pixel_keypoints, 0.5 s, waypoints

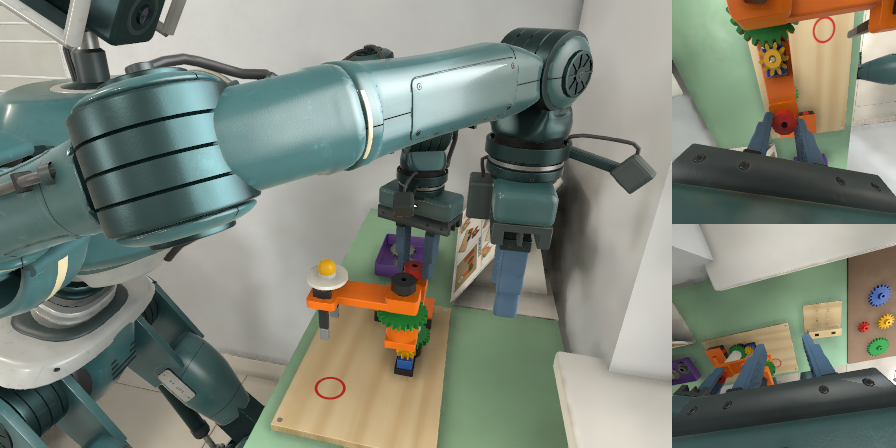R 168 63 482, 1 91 42, -26 41 -87, 50. L 119 62 724, 1 90 43, -79 -26 55, 31. Base. Camera 1253, 0 -91 -42

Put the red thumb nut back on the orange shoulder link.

R684423499665568499668623499 L583452499577554503576574490 B500500500
